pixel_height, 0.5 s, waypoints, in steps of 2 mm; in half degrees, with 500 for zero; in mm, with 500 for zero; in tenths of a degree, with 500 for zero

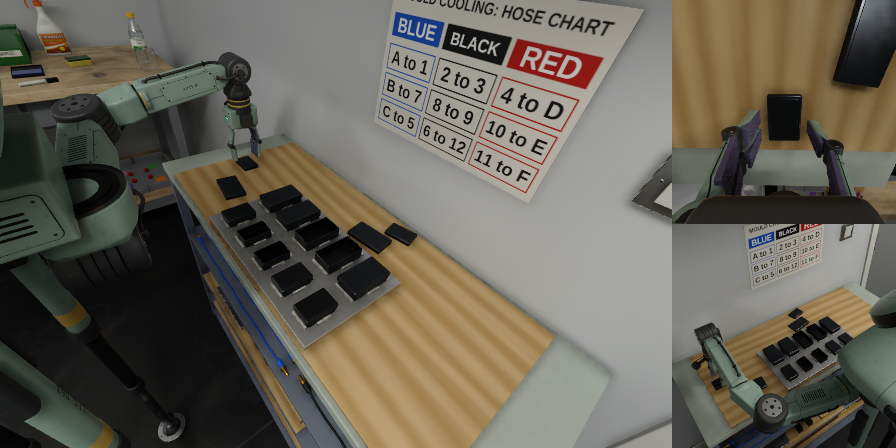R -252 490 891, 0 100 1, -77 0 -63, 59. Base. Camera 1392, 5 65 76, 100 -7 0

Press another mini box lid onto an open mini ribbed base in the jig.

R245158440500500500479 B500500500
